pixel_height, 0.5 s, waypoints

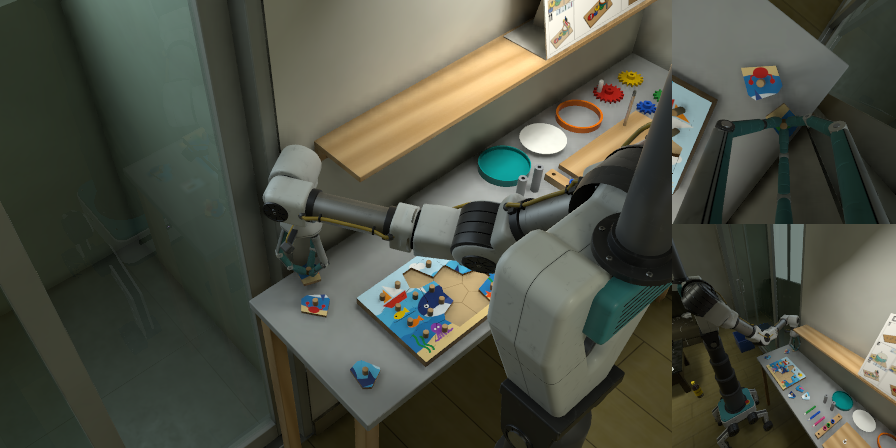R -101 1224 1012, 1 100 5, -67 -3 74, 7, tips 0 -11 199, 9 5 199, -9 5 199. Base. Camera 1262, -3 73 68, 100 4 0

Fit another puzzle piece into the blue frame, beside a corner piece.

R344274068500491500493t500510497i487493494m513493494
